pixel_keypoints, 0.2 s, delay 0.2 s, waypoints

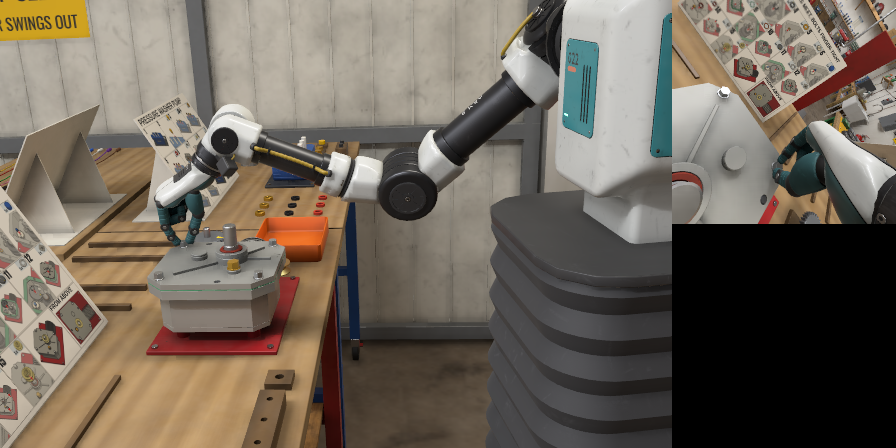R -274 24 1268, 0 88 48, -98 10 -18, 0, tips 16 36 124, 16 58 125, 7 44 64, -10 41 57, -22 41 52. Base. Camera 1442, -4 -94 -32

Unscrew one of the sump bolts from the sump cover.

R365432505352515507344523492t501516494i503482493m500501499r499501498l500501499 B500500501
